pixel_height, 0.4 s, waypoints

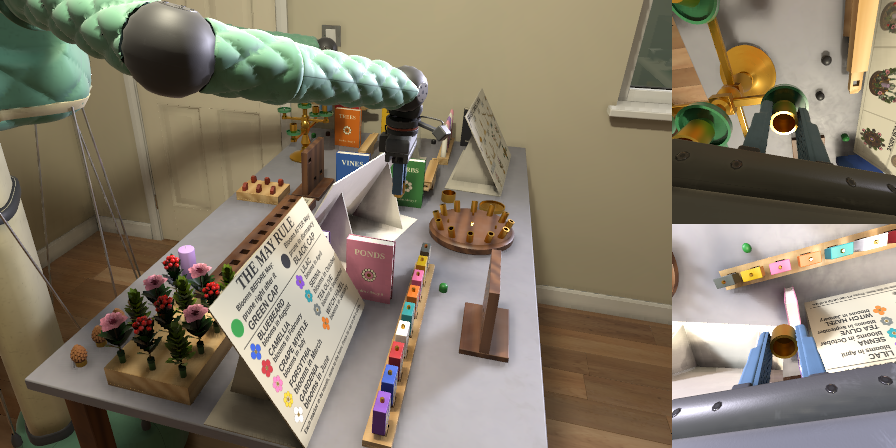R 137 453 1028, 0 100 0, -29 0 -96, 27. L -37 536 1959, 0 100 0, 80 0 -60, 27. Base. Camera 750, 0 47 88, 100 0 0

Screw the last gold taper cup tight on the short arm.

R398185297500500499490 L325106214500553499491 B500500500
